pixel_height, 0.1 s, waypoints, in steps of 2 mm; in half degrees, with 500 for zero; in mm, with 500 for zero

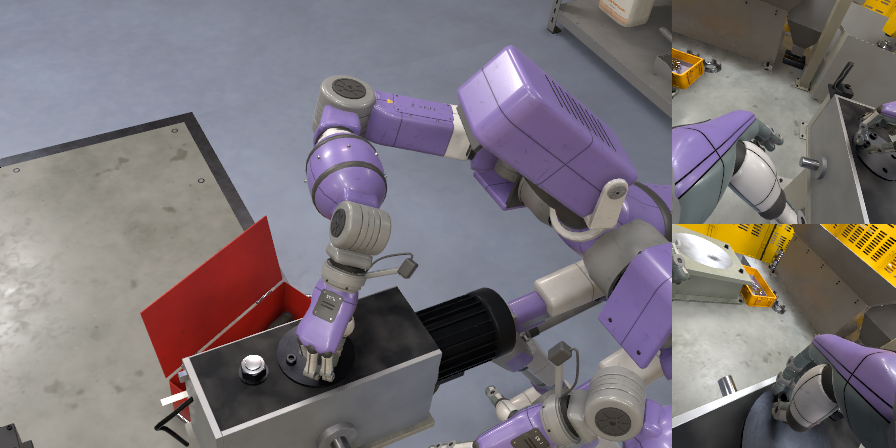R 34 1046 740, 0 100 2, -48 1 -88, 6, tips 16 36 123, 24 58 125, 6 57 124, -10 41 57. L 222 1014 628, -38 66 64, 68 -27 68, 96, tips 15 12 123, 21 -106 124, 4 -106 125, -13 -107 122. Camera 1690, 3 71 70, 100 -4 0

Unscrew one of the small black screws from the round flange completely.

R327364323500429499494t500516494i498491497m500492496r499501499 L465422338500500500500
